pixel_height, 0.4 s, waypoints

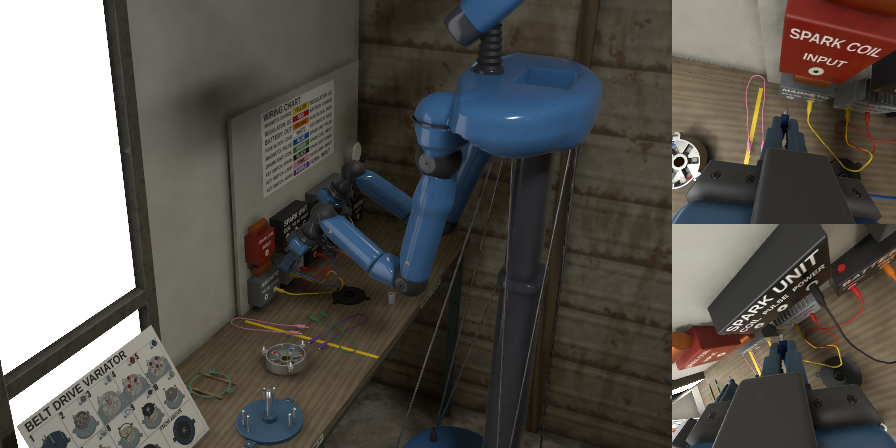R -64 1013 2257, -55 83 10, 66 37 65, 11. L -142 1067 2068, -50 83 24, 43 0 90, 11. Base. Camera 1256, 0 41 91, 100 -1 0

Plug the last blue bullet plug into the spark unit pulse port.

R313223234520479488489 L285282121498500495489 B500500500
